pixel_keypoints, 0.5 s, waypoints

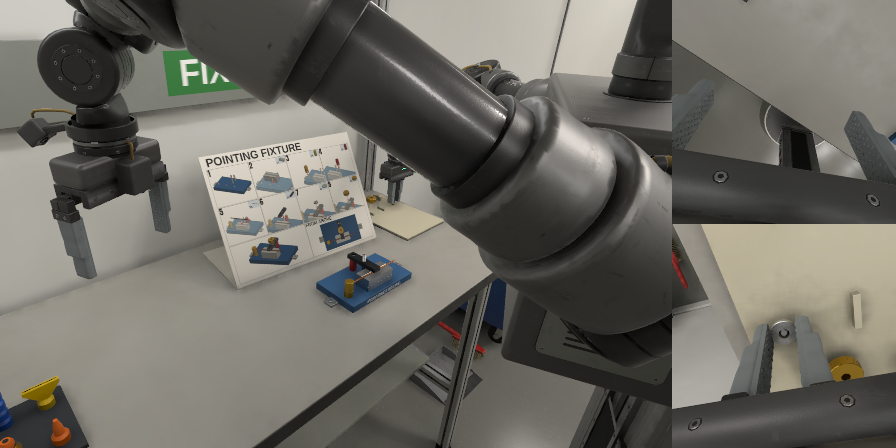R 185 -82 1370, -4 89 45, -74 28 -61, 20. L -258 23 530, -4 89 46, 37 -41 83, 110. Base. Camera 575, 4 -89 -46

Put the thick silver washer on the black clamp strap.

R562394482560448479555451487 L272387500 B500500500
